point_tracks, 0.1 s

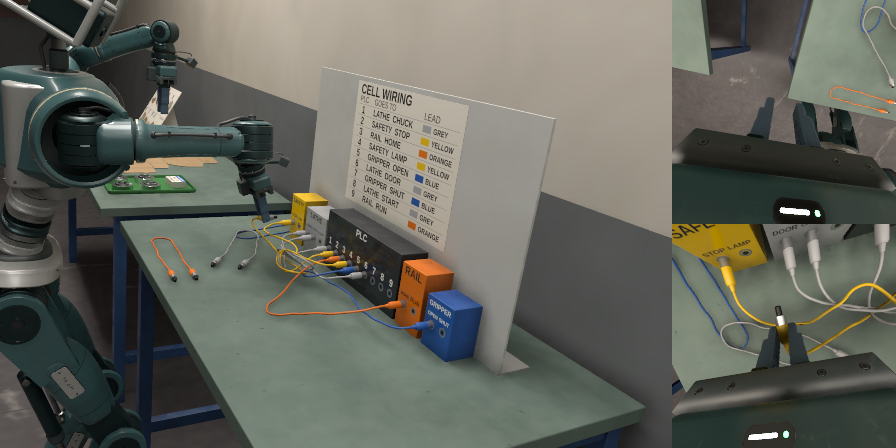R -189 -20 1615, 17 89 42, 47 30 -83, 13. L -489 -326 1742, -11 95 29, 47 31 -83, 28. Base. Camera 572, 11 -95 -29
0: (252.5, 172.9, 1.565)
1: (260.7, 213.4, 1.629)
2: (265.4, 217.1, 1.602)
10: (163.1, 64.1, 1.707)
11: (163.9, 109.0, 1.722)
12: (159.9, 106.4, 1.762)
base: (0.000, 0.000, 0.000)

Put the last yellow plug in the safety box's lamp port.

0: (252.6, 174.5, 1.587)
1: (261.6, 215.0, 1.646)
2: (264.4, 217.3, 1.630)
10: (163.0, 64.1, 1.707)
11: (163.8, 109.0, 1.722)
12: (159.8, 106.3, 1.762)
